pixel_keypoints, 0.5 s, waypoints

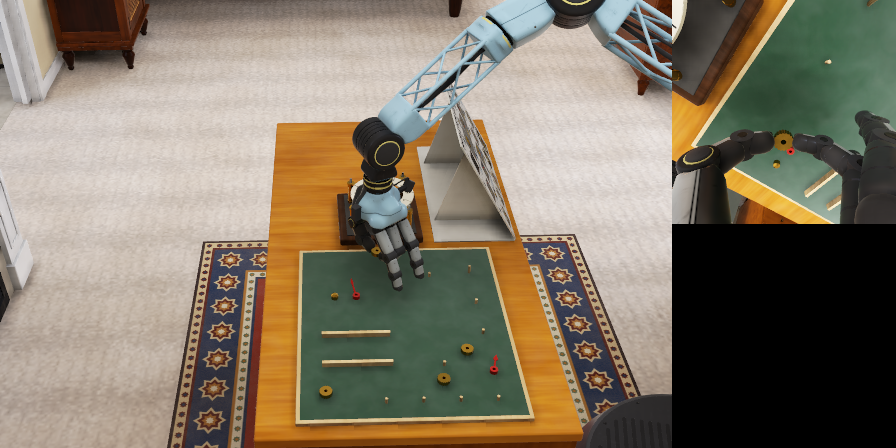R 88 65 1759, 2 80 60, 62 46 -64, 20, tips 0 -24 158, 30 100 174, 0 20 160, -30 100 173. Camera 1205, -1 -79 -61

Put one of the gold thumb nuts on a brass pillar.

R527426520525490516532498521t500502499i500500500m500496497r500500500
